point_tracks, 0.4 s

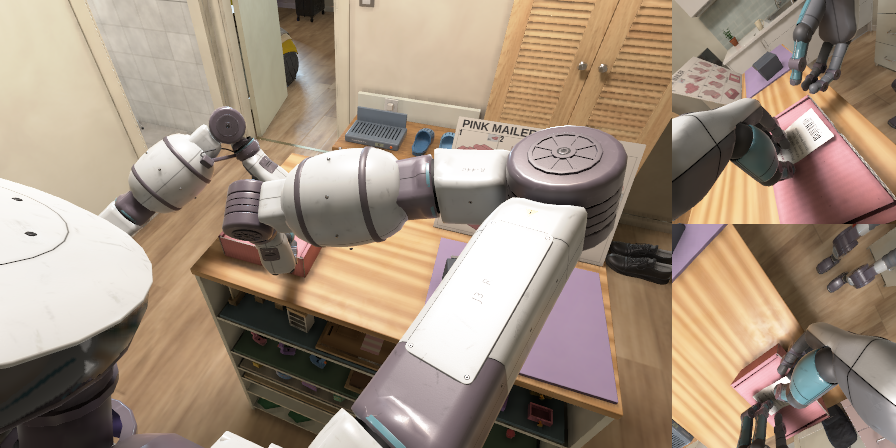R -108 30 882, 4 -27 96, 2 96 27, 18, tips 22 39 153, 30 77 155, 6 77 154. L -152 -27 1010, -1 71 70, -94 -25 24, 24, tips 22 -35 154, 30 -80 154, 5 -80 154. Base. Camera 1649, -3 -73 -68
0: (277.9, 255.0, 0.766)
1: (286.9, 228.4, 0.876)
2: (287.9, 244.2, 0.887)
3: (0.022, 0.039, 0.153)
4: (0.030, 0.077, 0.155)
5: (0.006, 0.077, 0.154)
10: (271.5, 175.6, 0.925)
11: (268.5, 210.5, 1.015)
12: (283.9, 214.7, 1.004)
13: (0.022, -0.035, 0.154)
14: (0.030, -0.080, 0.154)
15: (0.005, -0.080, 0.154)
base: (0.000, 0.000, 0.000)

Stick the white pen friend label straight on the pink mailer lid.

0: (306.6, 240.0, 0.783)
1: (298.6, 223.6, 0.897)
2: (301.6, 239.4, 0.903)
4: (0.030, 0.078, 0.154)
10: (272.3, 177.9, 0.930)
11: (268.2, 212.1, 1.020)
12: (284.8, 216.7, 1.009)
14: (0.030, -0.087, 0.156)
15: (0.006, -0.081, 0.154)
